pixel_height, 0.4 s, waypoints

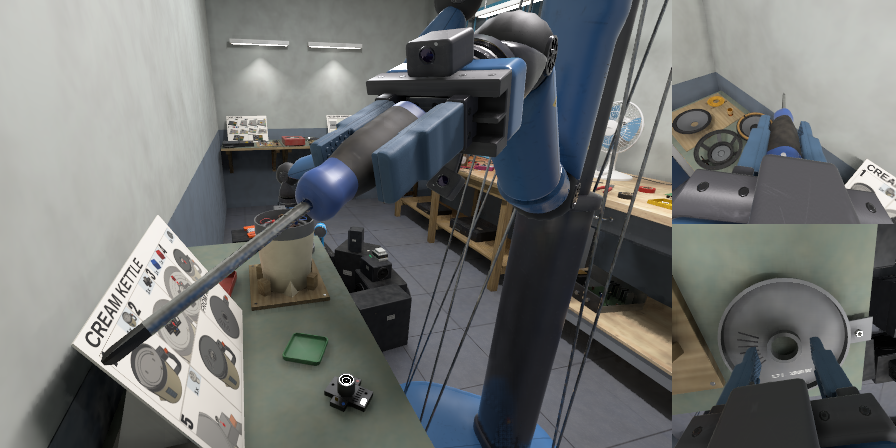R -151 467 1109, 0 100 0, -25 0 97, 60. L 15 38 199, -63 31 -71, -75 0 67, 33. Base. Camera 507, 0 35 94, 100 -1 0

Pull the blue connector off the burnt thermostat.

R289229075500500500500 L361163470500500500467 B500500500
